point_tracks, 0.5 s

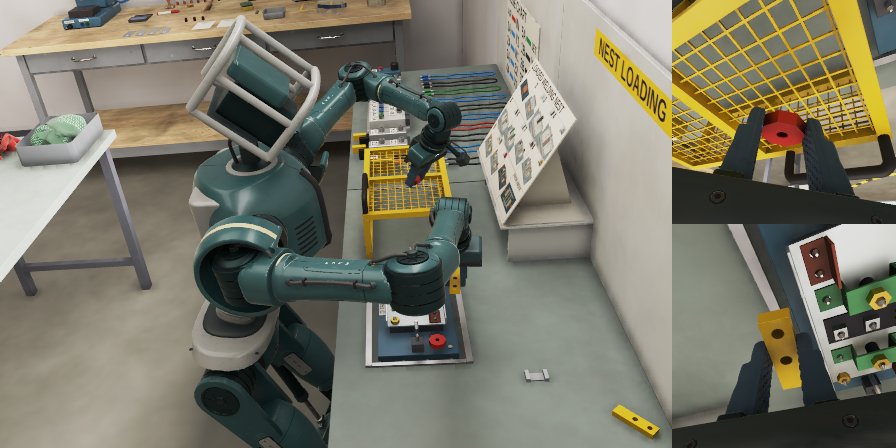R 256 120 1409, 15 67 72, -98 0 21, 22. L 199 -114 1645, -22 61 76, -70 44 -56, 32. Base. Camera 986, -11 -84 -52
0: (452.8, 242.2, 1.322)
1: (464.0, 278.8, 1.405)
2: (444.3, 278.5, 1.413)
10: (430.4, 143.7, 1.555)
11: (407.7, 181.6, 1.631)
12: (421.0, 173.3, 1.660)
base: (0.000, 0.000, 0.000)

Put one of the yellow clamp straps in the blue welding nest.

0: (420.0, 268.6, 1.279)
1: (426.5, 304.5, 1.365)
2: (416.6, 304.9, 1.367)
10: (430.3, 143.6, 1.554)
11: (411.8, 178.9, 1.640)
12: (416.9, 175.7, 1.651)
